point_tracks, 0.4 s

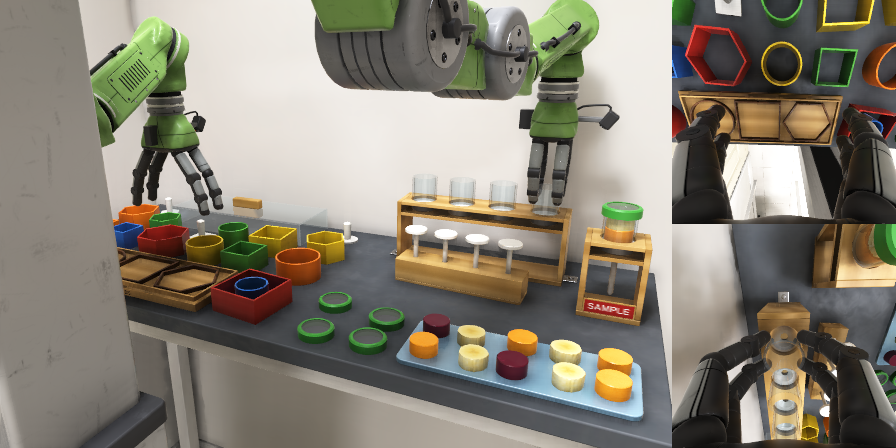R 349 -52 897, 2 95 31, -44 29 -85, 28, tips 19 -22 147, 18 22 146, -18 23 147, -18 -23 147. L -276 -41 941, 2 95 31, 90 12 -43, 126, tips 18 74 147, 18 -74 147, -18 -74 147, -18 74 147. Base. Camera 387, -2 -95 -31
0: (553.9, 118.1, 0.859)
1: (547.8, 188.0, 0.917)
2: (544.5, 195.0, 0.877)
3: (0.019, -0.022, 0.147)
4: (0.018, 0.022, 0.146)
5: (-0.018, 0.023, 0.147)
6: (-0.018, -0.023, 0.147)
10: (167.7, 130.1, 0.904)
11: (209.3, 203.9, 0.910)
12: (144.3, 195.4, 0.973)
13: (0.018, 0.074, 0.147)
14: (0.018, -0.074, 0.147)
15: (-0.018, -0.074, 0.147)
16: (-0.018, 0.074, 0.147)
base: (0.000, 0.000, 0.000)

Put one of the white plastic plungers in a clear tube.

0: (553.9, 118.1, 0.859)
1: (548.5, 186.6, 0.925)
2: (543.8, 196.4, 0.868)
3: (0.019, -0.032, 0.147)
4: (0.018, 0.032, 0.146)
5: (-0.018, 0.032, 0.147)
6: (-0.018, -0.032, 0.147)
10: (167.8, 130.2, 0.904)
11: (209.5, 203.9, 0.911)
12: (144.4, 195.4, 0.973)
